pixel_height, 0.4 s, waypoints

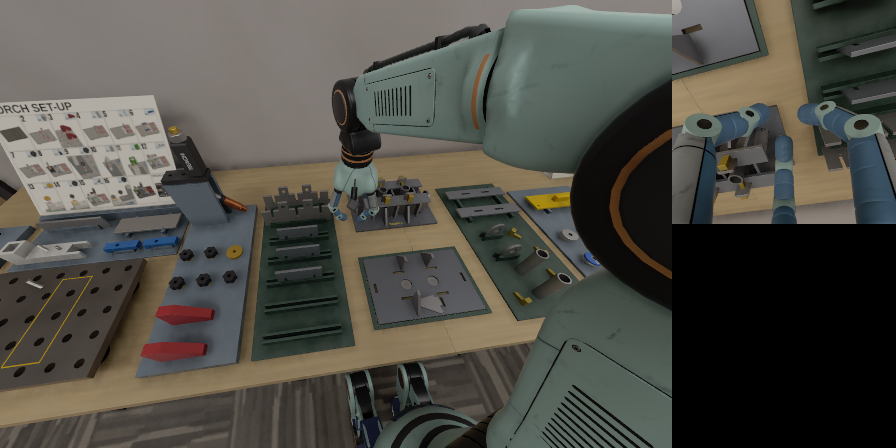R 41 399 370, 1 100 0, -81 0 59, 29, tips 0 -23 147, 20 11 146, -20 11 147. Base. Camera 536, 0 77 64, 100 0 0

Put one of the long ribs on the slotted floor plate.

R314199133501557500499i500500500m500500500 B500500500
